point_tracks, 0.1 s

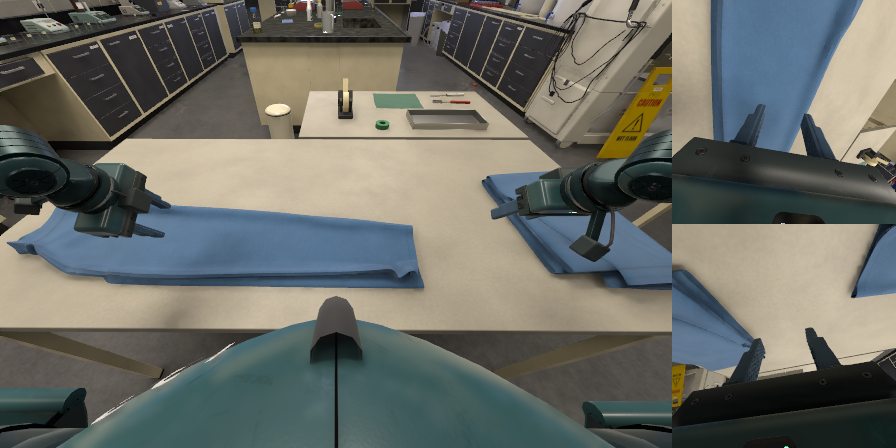R 354 -21 443, -1 19 98, -100 0 -1, 59. L -356 -10 450, -1 28 96, -1 -96 28, 50. Base. Head 0 48. Camera 450, 0 -67 -74
0: (579.4, 192.5, 0.326)
1: (533.6, 212.4, 0.444)
2: (494.2, 212.3, 0.443)
10: (97.6, 193.8, 0.335)
11: (161.5, 201.6, 0.460)
12: (154.0, 235.1, 0.440)
base: (0.000, 0.000, 0.000)
head: (0.001, 0.838)

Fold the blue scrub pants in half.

0: (578.1, 190.7, 0.327)
1: (532.1, 211.1, 0.445)
2: (493.3, 212.4, 0.443)
10: (102.1, 193.7, 0.334)
11: (164.8, 202.1, 0.459)
12: (157.9, 235.6, 0.439)
